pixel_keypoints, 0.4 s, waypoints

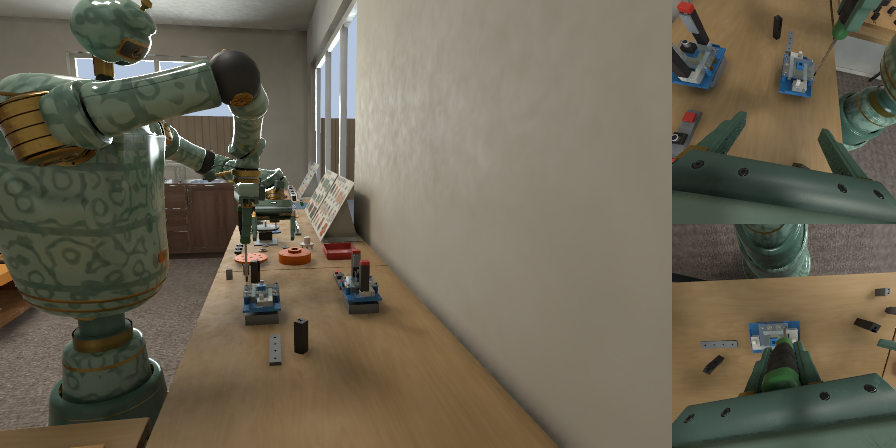R -229 15 1025, -6 98 18, -34 -19 92, 29. L -186 36 1218, 7 83 -55, -99 1 -11, 100. Base. Camera 1216, 1 -98 -20

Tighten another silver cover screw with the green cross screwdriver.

R408436506413508522406507483 L438468500 B500500500
